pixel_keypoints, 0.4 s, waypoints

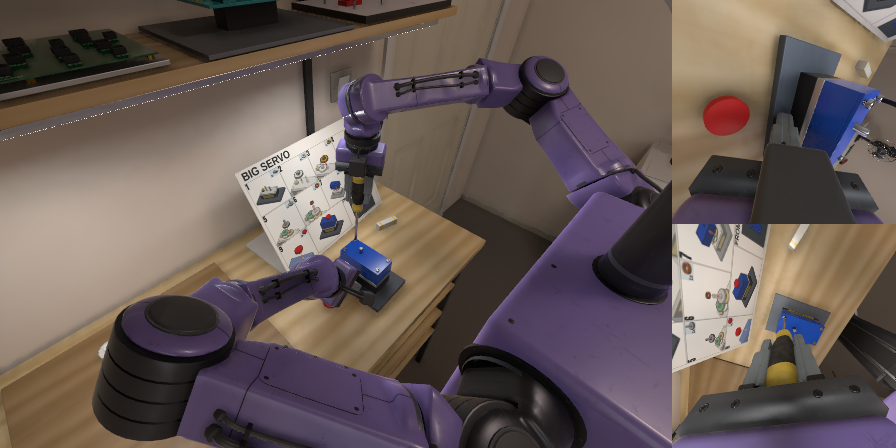R 49 -64 693, -1 73 68, 98 16 -16, 30. L 45 152 768, 42 24 87, 52 -85 -1, 0. Base. Camera 1523, 1 -73 -68

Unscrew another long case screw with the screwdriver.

R524385505516463481526451526 L496586505520585504514598504 B500500500
